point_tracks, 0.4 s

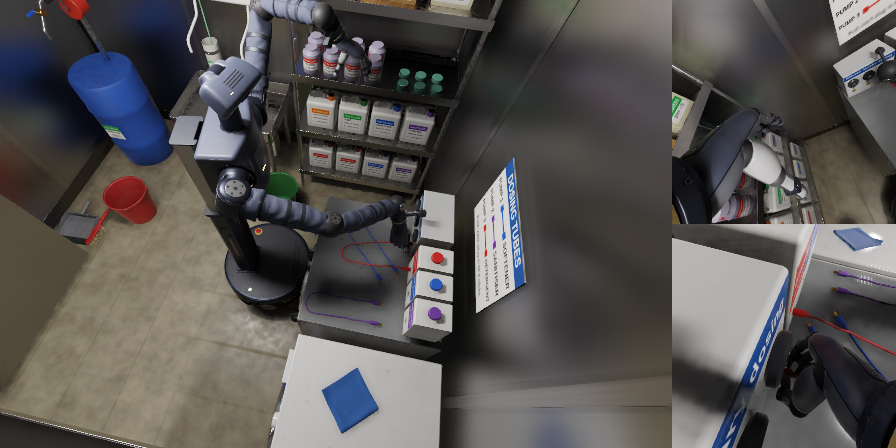R 315 85 1417, 46 32 83, -24 94 -23, 1, tips 14 35 105, 18 58 108, 6 45 63, -10 42 56, -22 42 51. L 57 -552 1210, -3 49 87, -100 -3 -2, 96, tips 15 12 123, 21 -106 124, 4 -106 125, -13 -107 122, -28 -104 102. Base. Camera 1303, 4 -49 -87
0: (399.7, 234.7, 1.318)
1: (408.3, 240.3, 1.420)
2: (407.4, 245.0, 1.415)
3: (0.014, 0.035, 0.105)
4: (0.018, 0.058, 0.108)
5: (0.006, 0.045, 0.063)
6: (-0.010, 0.042, 0.056)
7: (-0.022, 0.042, 0.051)
10: (353.0, 41.9, 1.106)
11: (334.7, 72.9, 1.209)
12: (366.1, 74.1, 1.211)
13: (0.015, 0.012, 0.123)
14: (0.021, -0.106, 0.124)
15: (0.004, -0.106, 0.125)
16: (-0.013, -0.107, 0.122)
17: (-0.028, -0.104, 0.102)
base: (0.000, 0.000, 0.000)

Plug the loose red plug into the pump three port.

0: (398.9, 235.1, 1.318)
1: (407.6, 240.8, 1.420)
2: (406.8, 245.2, 1.415)
3: (0.021, 0.057, 0.091)
4: (0.023, 0.036, 0.091)
5: (0.007, 0.044, 0.063)
6: (-0.010, 0.041, 0.057)
10: (354.4, 42.4, 1.107)
11: (335.9, 73.4, 1.210)
12: (367.2, 74.6, 1.213)
